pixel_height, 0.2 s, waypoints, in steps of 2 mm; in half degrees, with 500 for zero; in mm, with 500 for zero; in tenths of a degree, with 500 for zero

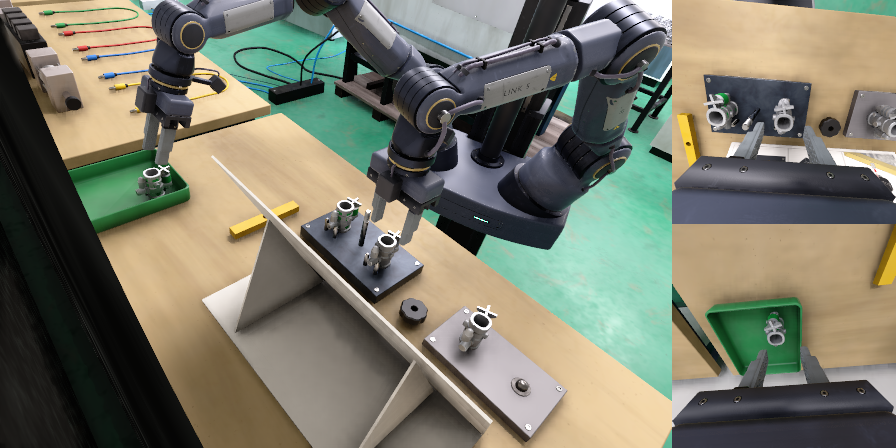R -283 462 675, -26 94 -22, 65 0 -76, 46. L 146 461 522, 0 100 0, 64 0 -76, 56. Base. Camera 1425, 8 67 74, 99 -11 0

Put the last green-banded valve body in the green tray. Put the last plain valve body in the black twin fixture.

R182148490500500500505 L401214499500498500499 B500500500
